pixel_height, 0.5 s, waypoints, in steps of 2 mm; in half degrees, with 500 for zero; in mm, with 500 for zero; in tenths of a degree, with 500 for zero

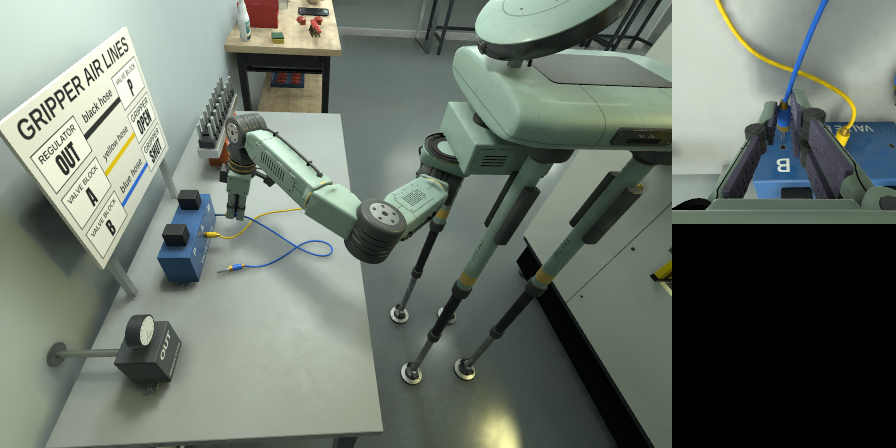R -232 621 643, -24 97 -3, 6 -2 -100, 14. Base. Camera 1536, 4 71 70, 100 -6 0

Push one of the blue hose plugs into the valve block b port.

R226210457500501500486 B500500500
